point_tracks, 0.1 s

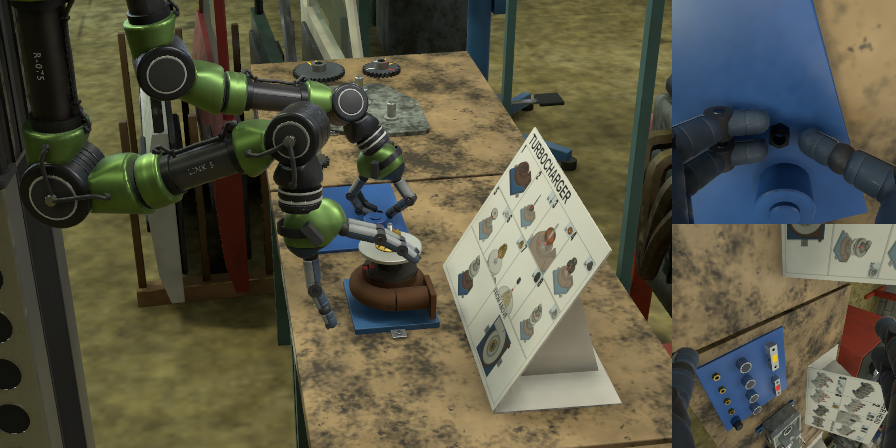R 45 84 1535, 66 71 26, 75 -63 -19, 126, tips 0 -75 146, 12 74 147, -12 74 147. L 87 -14 2160, 2 88 48, 94 14 -30, 19, tips 0 18 129, 12 -18 131, -12 -18 131. Base. Camera 1028, -2 -88 -48
0: (309.5, 222.3, 1.504)
1: (327.8, 317.0, 1.549)
2: (408.5, 250.7, 1.521)
3: (0.000, -0.075, 0.146)
4: (0.012, 0.074, 0.147)
5: (-0.012, 0.074, 0.147)
10: (379.9, 159.2, 2.103)
11: (389.6, 217.0, 2.154)
12: (370.3, 214.1, 2.166)
13: (0.000, 0.018, 0.129)
14: (0.012, -0.018, 0.131)
15: (-0.012, -0.018, 0.131)
base: (0.000, 0.000, 0.000)

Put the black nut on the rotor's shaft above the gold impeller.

0: (309.6, 222.2, 1.504)
1: (327.9, 316.8, 1.549)
2: (408.5, 250.6, 1.521)
10: (379.8, 159.6, 2.103)
11: (387.6, 217.0, 2.156)
12: (371.9, 214.7, 2.165)
13: (0.000, 0.014, 0.129)
14: (0.012, -0.013, 0.131)
15: (-0.012, -0.013, 0.131)
